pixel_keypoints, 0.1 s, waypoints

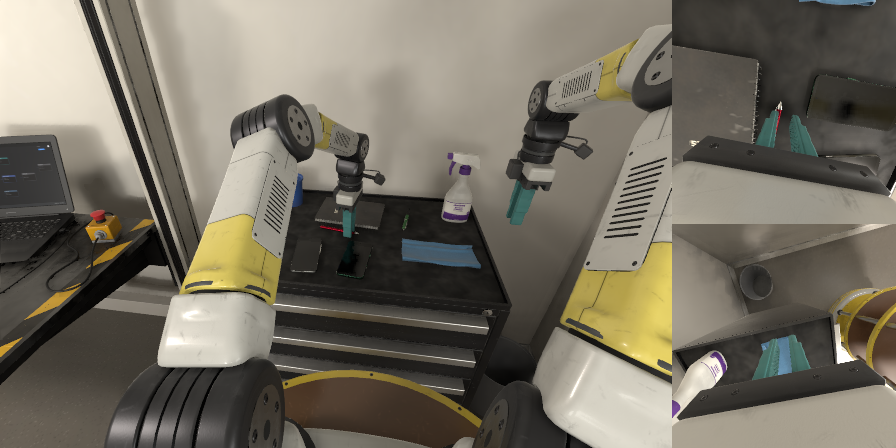R 423 -18 769, 0 84 55, -15 54 -83, 18. L 40 18 979, 0 83 55, -32 52 -79, 22. Camera 572, 0 -84 -55

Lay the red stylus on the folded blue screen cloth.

R693417499674481500679494500 L513458502510517499514503506
